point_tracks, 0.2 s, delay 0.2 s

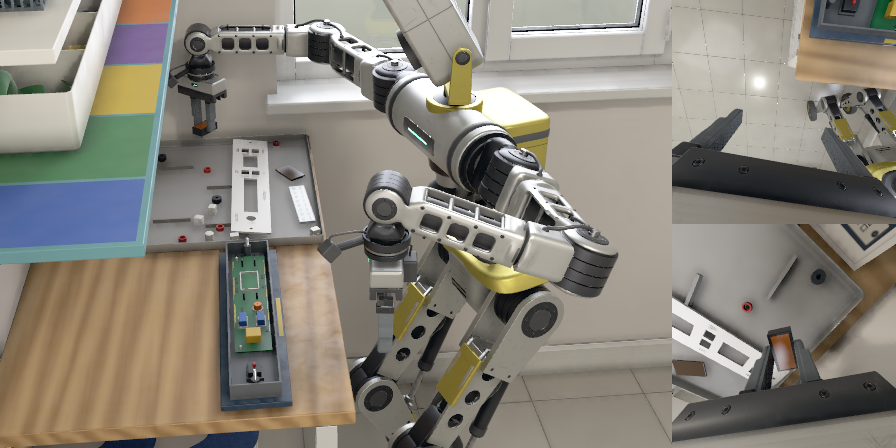R -311 -237 2354, 0 86 51, -82 -29 49, 29. L 73 143 1489, 1 86 51, 4 -51 86, 110. Base. Camera 1075, -1 -86 -51
0: (200.0, 75.2, 2.293)
1: (211.4, 125.3, 2.342)
2: (195.8, 120.3, 2.366)
10: (385.2, 250.6, 1.428)
11: (383.5, 294.0, 1.545)
12: (384.1, 345.3, 1.433)
base: (0.000, 0.000, 0.000)

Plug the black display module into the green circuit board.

0: (204.4, 82.7, 2.221)
1: (211.8, 132.5, 2.278)
2: (204.5, 130.7, 2.286)
10: (385.5, 250.6, 1.428)
11: (383.7, 294.0, 1.545)
12: (384.3, 345.4, 1.433)
